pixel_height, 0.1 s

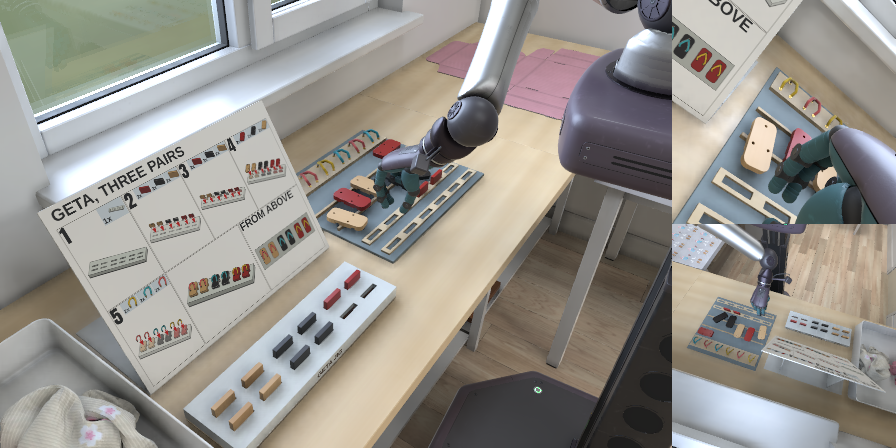R 111 614 853, -1 100 4, -79 -3 62, 19, tips 15 30 125, 23 64 125, 7 64 125, -10 40 66, -21 39 60. Base. Camera 703, 0 61 79, 100 0 0

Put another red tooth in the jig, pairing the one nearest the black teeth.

R408184089500499501499t500500500i500500500m500500500r500500499l500500499 B500500500
